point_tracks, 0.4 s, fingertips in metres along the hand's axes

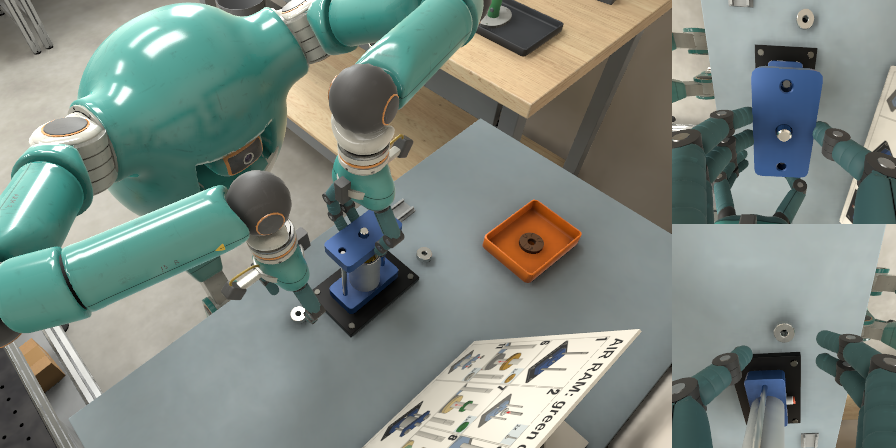R -61 109 786, 10 56 82, -66 -57 48, 57, tips 0 -37 145, 12 37 147, -12 37 147. L 39 12 749, 5 61 79, 66 57 -48, 48, tips 0 33 145, 12 -32 146, -12 -32 146. Base. Camera 749, -4 -61 -79
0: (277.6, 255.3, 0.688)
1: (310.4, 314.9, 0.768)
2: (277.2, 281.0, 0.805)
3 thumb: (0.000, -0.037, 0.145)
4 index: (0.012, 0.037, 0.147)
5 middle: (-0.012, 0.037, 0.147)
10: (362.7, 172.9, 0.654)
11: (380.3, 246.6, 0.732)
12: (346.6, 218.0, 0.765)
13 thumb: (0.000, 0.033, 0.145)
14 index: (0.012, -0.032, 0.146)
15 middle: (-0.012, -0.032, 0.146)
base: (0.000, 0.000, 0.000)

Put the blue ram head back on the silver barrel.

0: (277.6, 255.3, 0.688)
1: (310.5, 315.1, 0.767)
2: (276.9, 280.8, 0.805)
3 thumb: (0.000, -0.038, 0.145)
10: (362.5, 178.6, 0.661)
11: (376.1, 247.7, 0.743)
12: (350.0, 225.4, 0.769)
13 thumb: (0.000, 0.012, 0.139)
14 index: (0.012, -0.017, 0.143)
15 middle: (-0.012, -0.016, 0.142)
base: (0.000, 0.000, -0.001)
